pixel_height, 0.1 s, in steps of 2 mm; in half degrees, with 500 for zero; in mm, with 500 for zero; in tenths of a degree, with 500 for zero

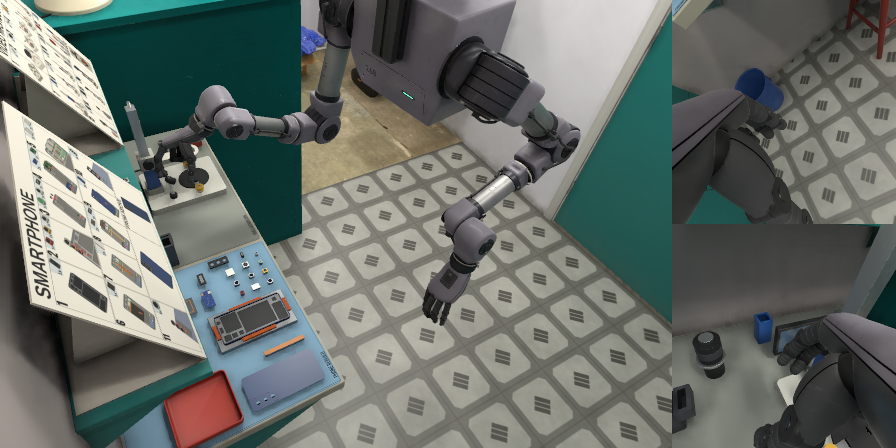R -376 843 937, -8 90 -43, -97 4 25, 66, tips 15 6 125, 24 87 125, 5 87 125, -11 40 66, -27 38 59. L 336 1032 705, 32 94 13, 78 -34 52, 96, tips 15 12 123, 26 -105 124, 5 -106 125, -16 -106 122, -40 -102 103. Base. Camera 1857, 4 73 68, 100 -5 0

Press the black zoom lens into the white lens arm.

R176174507500500500501t500500500i500499500m500499500r500500499l500500500 L444297413500500500500 B530460531
